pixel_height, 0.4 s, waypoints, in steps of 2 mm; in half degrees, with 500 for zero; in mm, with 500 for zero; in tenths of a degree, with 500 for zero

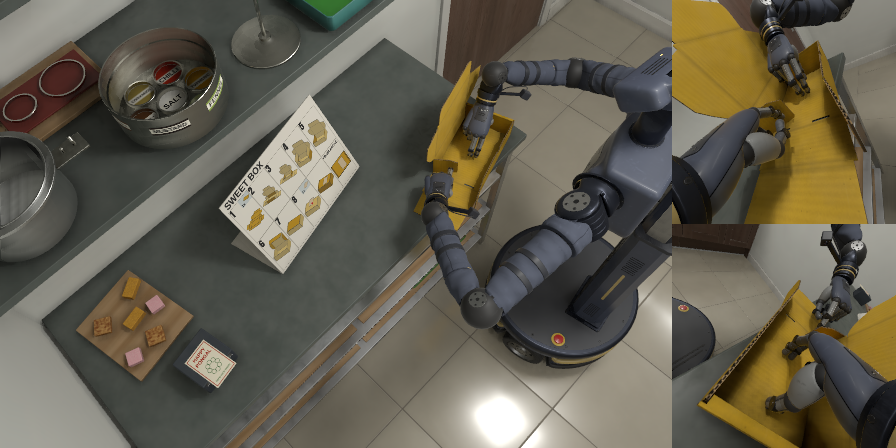R 310 1554 1050, -1 100 -1, -41 -1 -91, 72, tips 15 4 125, 21 91 125, 4 91 126, -12 31 64, -21 38 54. L 190 1560 888, 10 94 33, -14 34 -93, 0, tips 32 -78 95, 29 -111 120, 6 -41 64, -9 -37 59, -22 -37 55. Base. Camera 2392, -8 89 45, 100 9 0

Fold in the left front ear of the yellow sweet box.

R478143416500499499503t497500500i500500500m500506501r500500500l500500501 L444204416500502500500t500500500i500501501m500500500r500500500l500500500 B500500501
